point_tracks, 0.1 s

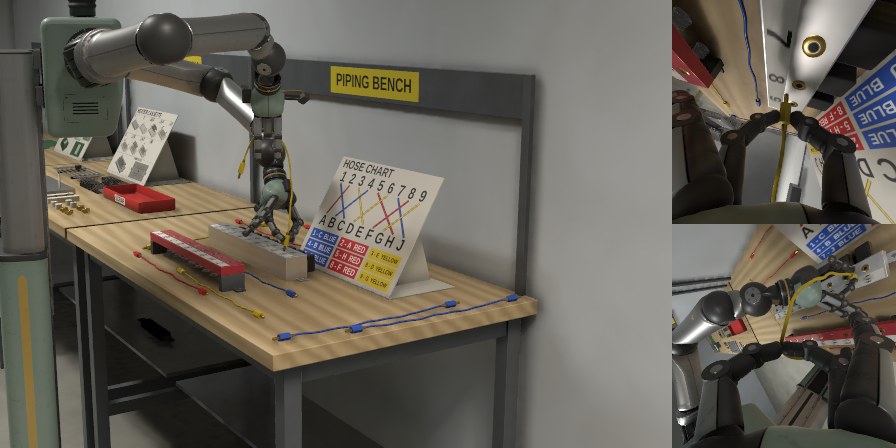R -165 -223 2232, -8 59 80, 9 81 -58, 0, tips 0 -11 129, 23 78 145, 0 5 131, -23 77 145. L -124 29 2306, 19 89 -42, 80 11 58, 8, tips 0 15 144, 23 -99 132, 0 -11 146, -23 -99 132. Base. Camera 608, 0 -98 -21
0: (266.5, 93.9, 2.135)
1: (265.3, 126.0, 2.238)
2: (265.7, 132.3, 2.226)
3: (0.000, -0.011, 0.129)
4: (0.023, 0.078, 0.145)
5: (0.000, 0.005, 0.131)
6: (-0.023, 0.077, 0.145)
10: (276.8, 191.9, 2.356)
11: (289.3, 235.3, 2.314)
12: (279.8, 234.2, 2.298)
13: (0.000, 0.015, 0.144)
14: (0.023, -0.099, 0.132)
15: (0.000, -0.011, 0.146)
16: (-0.023, -0.099, 0.132)
base: (0.000, 0.000, 0.000)

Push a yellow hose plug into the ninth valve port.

0: (266.5, 93.8, 2.135)
1: (265.3, 126.0, 2.238)
2: (265.7, 132.3, 2.226)
3: (0.000, -0.007, 0.127)
5: (0.000, -0.002, 0.127)
10: (276.9, 191.9, 2.356)
11: (288.1, 235.1, 2.312)
12: (281.3, 234.3, 2.301)
13: (0.000, -0.011, 0.131)
14: (0.023, -0.094, 0.136)
15: (0.000, 0.025, 0.123)
16: (-0.023, -0.094, 0.136)
